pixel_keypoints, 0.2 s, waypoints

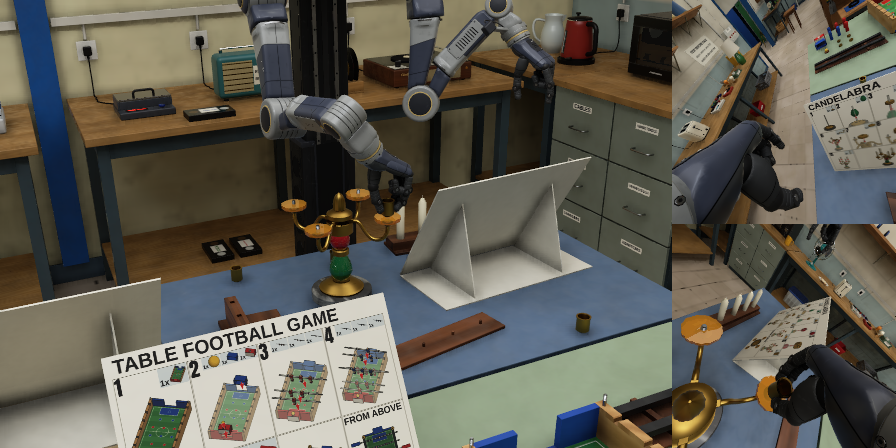R 109 -39 1568, 3 92 39, 85 -22 47, 20, tips 15 28 124, 24 64 125, 6 62 125, -9 40 60, -21 40 55. L 486 -314 1852, 3 92 38, -77 -22 59, 43, tips 15 -7 124, 15 -87 126, 6 -44 74, -10 -40 66, -21 -39 60. Base. Camera 811, -3 -92 -39

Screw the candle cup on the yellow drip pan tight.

R551388501545471506557470496t502519494i499492498m500493498r500500497l500500498 L698235500t500500500i500500500m500500500r500500500l500500500 B500500500
